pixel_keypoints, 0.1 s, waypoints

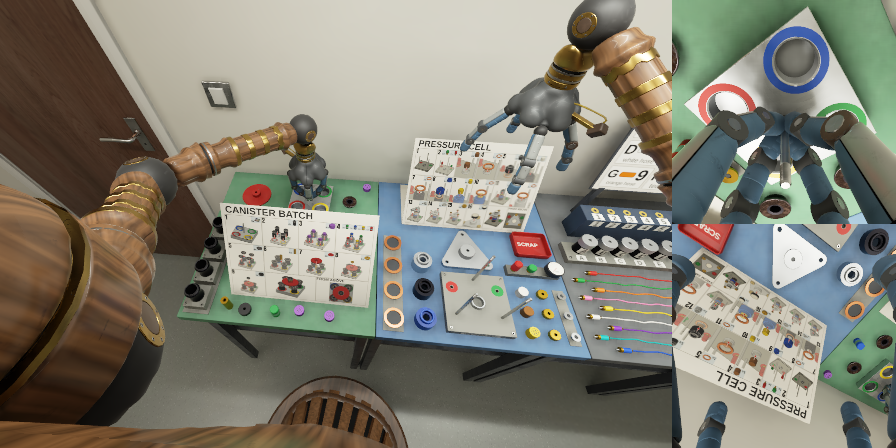R 424 -166 704, 0 57 82, -95 -25 18, 195, tips 0 -110 179, 109 0 179, 0 109 179, -109 0 179. L -94 -108 1064, 0 57 82, -4 -82 57, 2, tips 0 12 180, 11 1 178, 0 -10 179, -11 0 179. Base. Camera 1720, 0 -57 -82

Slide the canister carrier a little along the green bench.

R703329500723410500629382500t500500500i500500500m500500500r500500500 L471419500473450502473459496t500501500i501500500m500499500r499500500 B500500500
